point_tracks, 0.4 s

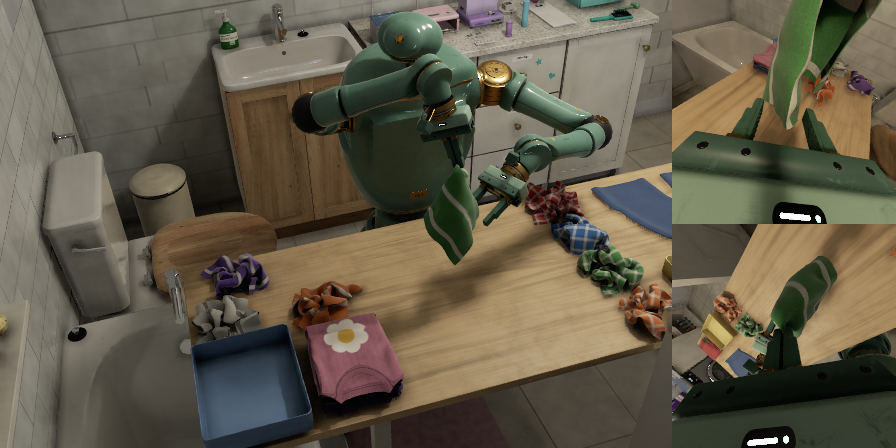R 273 -138 1546, 36 82 44, -88 15 45, 2. L 336 -23 1650, -68 71 -17, -63 -45 64, 55. Base. Camera 1243, -7 -78 -62
0: (441.5, 113.0, 1.493)
1: (462.0, 160.2, 1.541)
2: (452.6, 162.0, 1.550)
10: (508.4, 177.7, 1.670)
11: (464.5, 206.4, 1.674)
12: (488.4, 220.2, 1.626)
base: (0.000, 0.000, 0.000)

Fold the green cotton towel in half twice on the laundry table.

0: (441.5, 113.0, 1.493)
1: (462.3, 160.1, 1.540)
2: (452.4, 162.0, 1.551)
10: (506.3, 178.1, 1.675)
11: (465.5, 208.9, 1.670)
12: (487.3, 220.1, 1.630)
